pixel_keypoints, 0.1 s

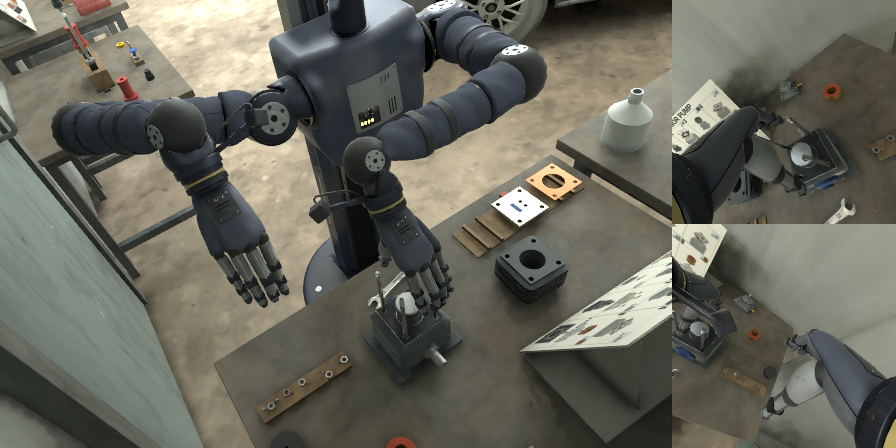R -108 57 732, 16 66 74, 52 58 -63, 96, tips 15 -12 123, 21 106 124, 4 106 125, -13 107 122, -28 104 102. L 115 101 834, 13 65 75, -54 -59 61, 96, tips 15 12 123, 21 -102 125, 4 -106 126, -13 -106 121, -28 -104 102. Base. Camera 894, -16 -66 -74

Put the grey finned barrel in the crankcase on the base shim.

R400474500 L565499471t500500500i500496498m500501500r500500500l501500499
